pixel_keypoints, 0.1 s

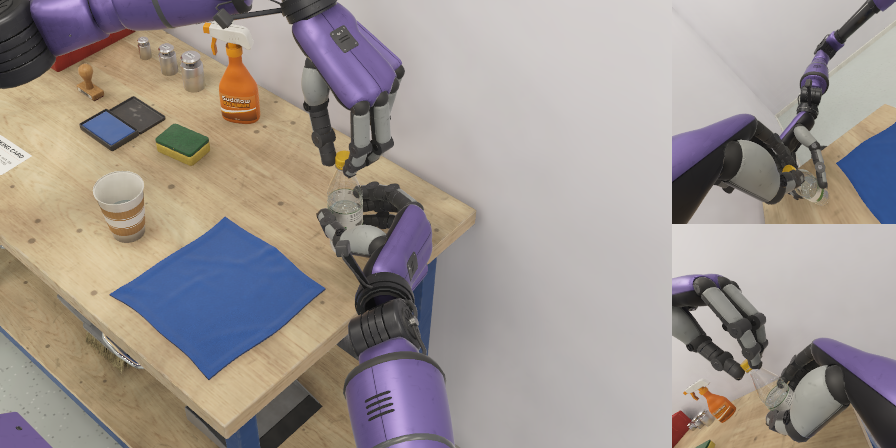R 21 -28 1632, -55 -33 76, 80 -46 38, 52, tips 28 41 218, 36 119 219, 7 118 220, -21 115 212, -48 116 191. L 16 -118 1553, 2 71 70, -72 -48 51, 10, tips 48 -65 216, 42 -107 220, 10 -95 216, -18 -75 98, -39 -74 89. Camera 2129, -1 -71 -71

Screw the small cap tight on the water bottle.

R551509501498486502523465499t502547486i499478494m500485495r500497499l500500500 L508306500504387499512396501t484461484i496527491m500512493r500500499l501500500
